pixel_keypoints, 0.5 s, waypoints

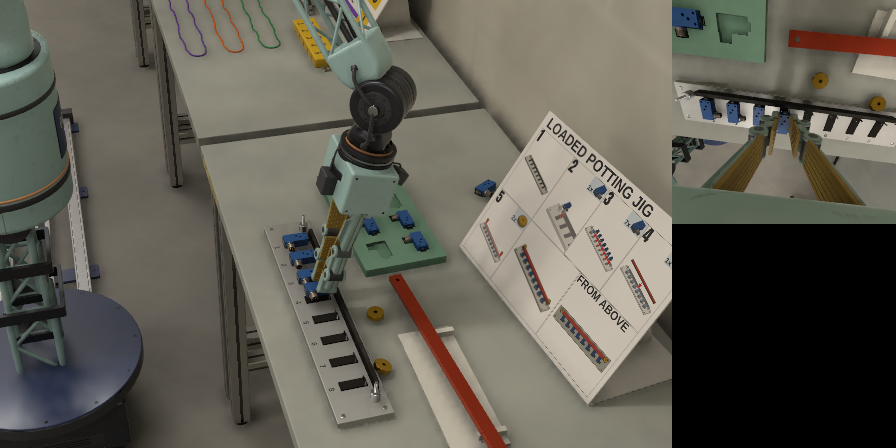R -16 86 1616, -26 81 53, 28 59 -76, 20. Base. Camera 1957, 2 -80 -60

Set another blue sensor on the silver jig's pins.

R508491502488569500493585505 B500500500
